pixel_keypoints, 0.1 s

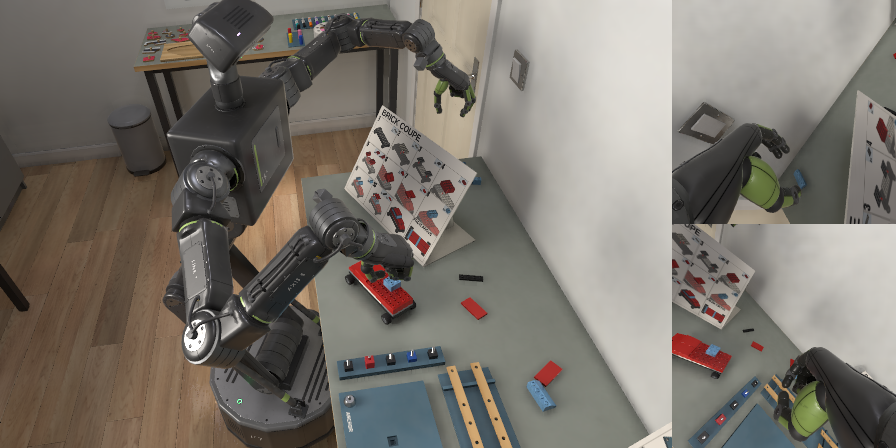R 96 102 971, 5 73 68, 92 -30 26, 0, tips 17 37 106, 18 57 108, 6 43 74, -10 40 66, -22 39 60. L 319 -315 1403, 5 73 68, -97 -13 21, 48, tips 16 -16 125, 24 -78 125, 6 -78 125, -10 -40 66, -21 -39 59. Base. Camera 1061, -5 -74 -68

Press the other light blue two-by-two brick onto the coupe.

R550509501543581500555574501t500499501i500500500m500500500r500500500l501500500 L621277529604334527628337527t500500500i500500500m500500500r500501500l500500500 B500500500
